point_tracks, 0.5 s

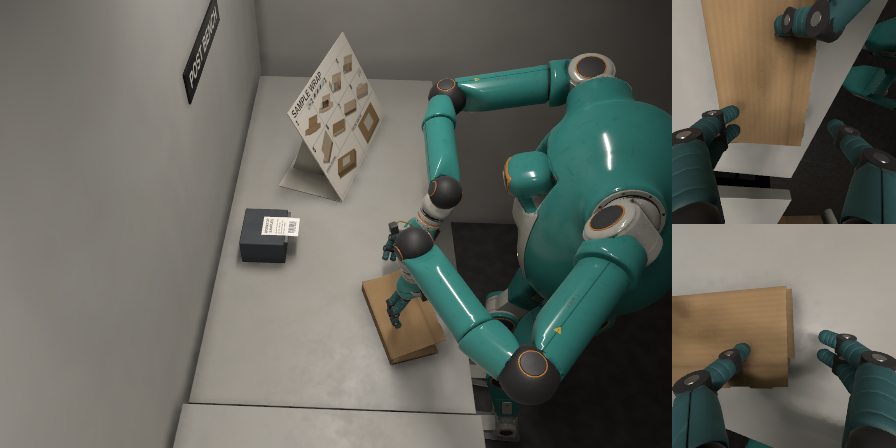R 146 107 1364, -39 75 54, -28 -65 70, 75, tips 0 -47 146, 12 46 147, -12 46 147. L 185 187 1244, 17 62 76, 94 -32 6, 98, tips 0 58 146, 12 -57 147, -12 -58 147. Base. Camera 1141, 1 -67 -74
0: (419.9, 230.6, 1.299)
1: (403.7, 282.4, 1.331)
2: (389.5, 254.0, 1.398)
3: (0.000, -0.047, 0.146)
4: (0.012, 0.046, 0.147)
5: (-0.012, 0.046, 0.147)
10: (416.6, 278.6, 1.152)
11: (445.3, 299.8, 1.247)
12: (394.3, 317.9, 1.240)
13: (0.000, 0.058, 0.146)
14: (0.012, -0.057, 0.147)
15: (-0.012, -0.058, 0.147)
base: (0.000, 0.000, 0.000)

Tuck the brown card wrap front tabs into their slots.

0: (419.8, 232.8, 1.303)
1: (404.4, 285.2, 1.330)
2: (390.0, 257.4, 1.400)
3: (0.000, -0.047, 0.145)
10: (391.1, 287.0, 1.167)
11: (426.4, 304.4, 1.260)
12: (371.4, 325.5, 1.258)
13: (0.000, 0.065, 0.146)
14: (0.012, -0.064, 0.147)
15: (-0.012, -0.064, 0.147)
